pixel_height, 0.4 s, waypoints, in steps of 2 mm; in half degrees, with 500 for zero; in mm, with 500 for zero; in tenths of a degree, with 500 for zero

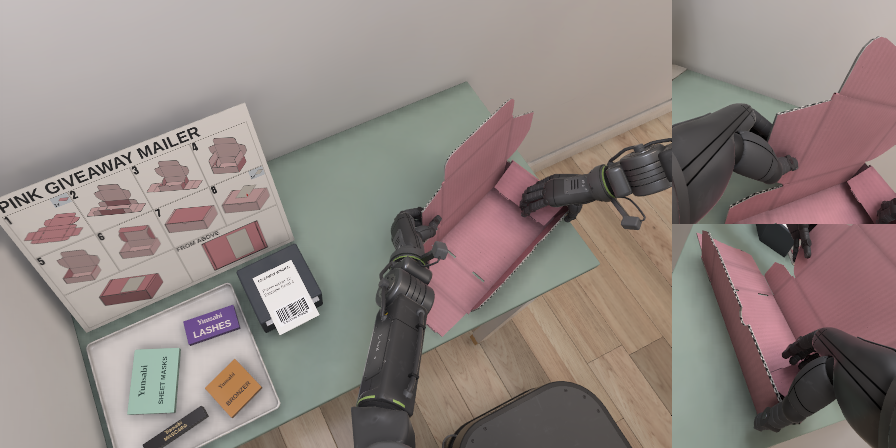R 406 914 434, -2 100 -1, -98 -2 18, 70, tips 13 -1 105, 17 81 105, 3 82 105, -11 82 102, -23 83 89. L 171 847 399, 72 45 53, 63 -11 -77, 0, tips 13 -33 104, 18 -42 105, 3 -41 105, -10 -39 102, -24 -40 92. Base. Camera 1738, 0 91 41, 100 0 0

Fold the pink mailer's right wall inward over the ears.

R547208412501478504501t499499500i500500499m500500500r500499499l500499500 L432216446500500500500t502465478i497521488m502511493r502506496l500500500 B500500500
